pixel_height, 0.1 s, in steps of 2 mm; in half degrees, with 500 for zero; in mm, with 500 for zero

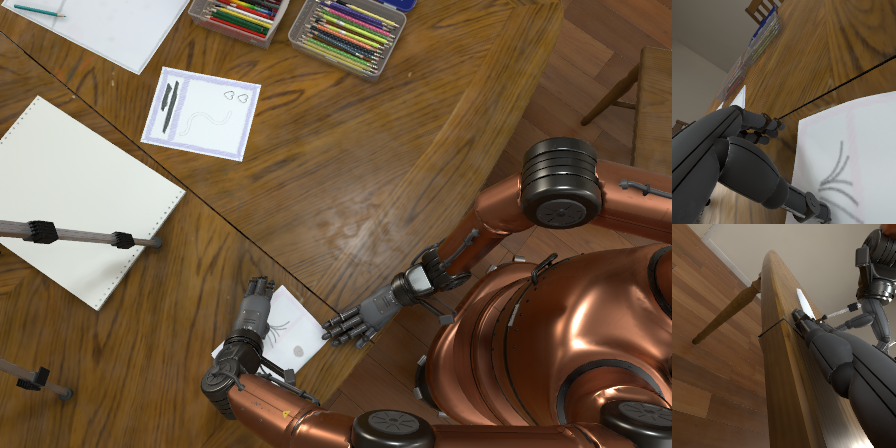R 56 1100 58, -32 93 -17, -82 -36 -44, 27, tips 47 87 63, 23 122 79, 3 132 82, -15 123 80. L -129 1037 80, 2 99 16, -12 17 -98, 81, tips 12 10 103, 18 -88 105, 3 -90 105, -11 -90 102. Camera 1805, 0 97 23, 100 0 0

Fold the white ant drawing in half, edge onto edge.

R363322350501500497485i500499502m501493507r500499500 L265308382501500500499t500496501i500499500m500500500r500500500
